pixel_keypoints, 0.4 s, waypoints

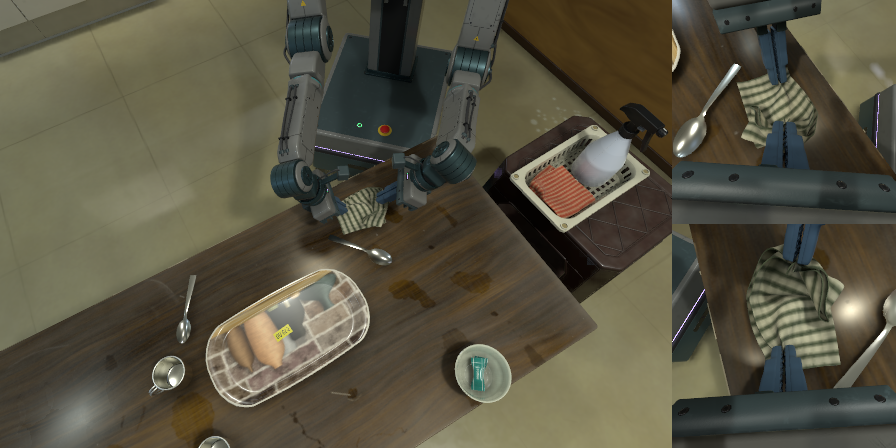R 13 -39 1016, 50 25 83, 28 86 -43, 3. L 110 -63 977, -58 29 76, 11 -90 42, 2. Camera 1418, -3 -43 -90

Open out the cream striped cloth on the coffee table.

R478452500503467501506483498 L586397528553438519556445522
